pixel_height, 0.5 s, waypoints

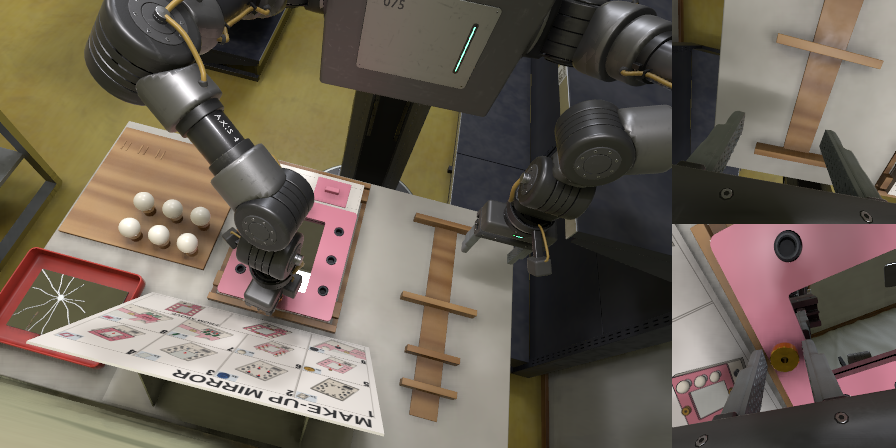R -40 723 235, 0 100 0, 39 0 92, 36. L 343 635 301, 0 100 0, -97 0 23, 74. Base. Camera 767, 9 88 47, 100 -10 0

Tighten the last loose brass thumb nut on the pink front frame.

R274294044500382500500 L489250131 B500500500
